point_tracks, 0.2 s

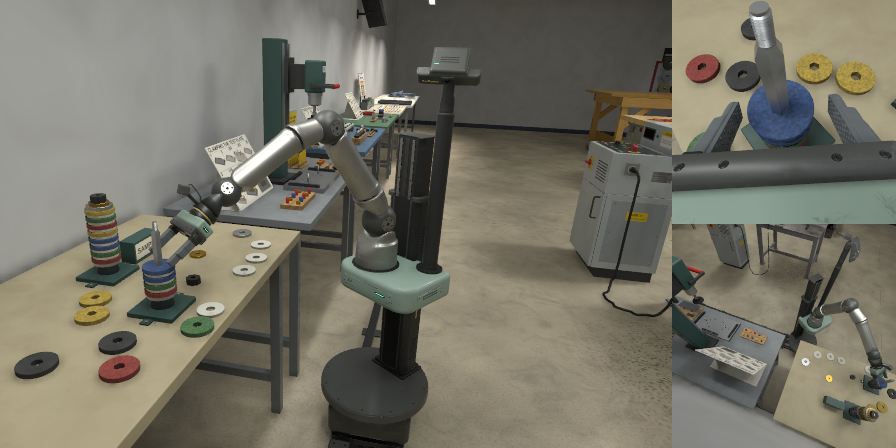R -422 75 1138, -61 71 -36, -69 -26 67, 88. Base. Camera 601, 3 -94 -33
0: (197.4, 219.1, 1.180)
1: (172.6, 260.8, 1.101)
2: (152.8, 247.4, 1.174)
base: (0.000, 0.000, 0.000)

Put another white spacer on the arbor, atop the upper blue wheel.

0: (206.0, 209.5, 1.211)
1: (185.3, 250.1, 1.132)
2: (162.8, 238.2, 1.200)
